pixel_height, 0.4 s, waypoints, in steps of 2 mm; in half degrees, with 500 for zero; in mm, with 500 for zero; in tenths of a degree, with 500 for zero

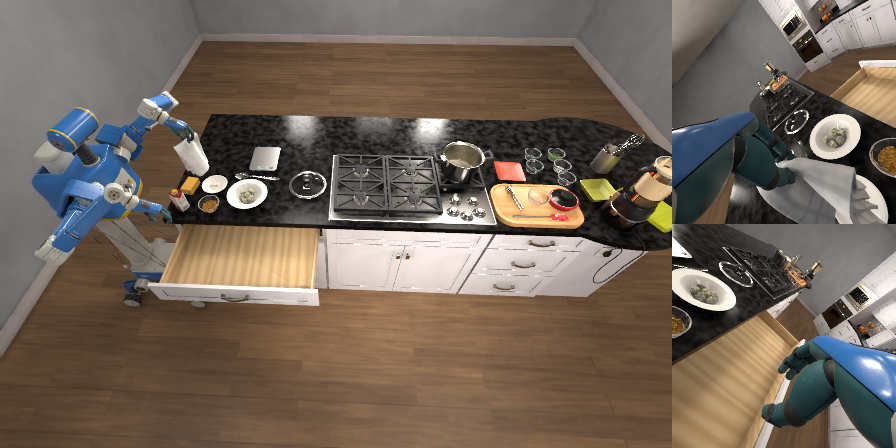R -796 1173 926, 0 100 0, 100 0 -3, 50, tips 15 14 124, 21 79 125, 4 79 125. L -770 1091 1385, 18 98 0, -98 18 2, 5, tips 7 -33 125, 21 -50 125, 4 -55 126. Base. Camera 2349, -1 79 61, 100 1 0

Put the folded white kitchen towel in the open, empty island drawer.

R160219588500500500501t500500500m500500500 L187139629500500500495t509484496i499506497m501507498 B503481500
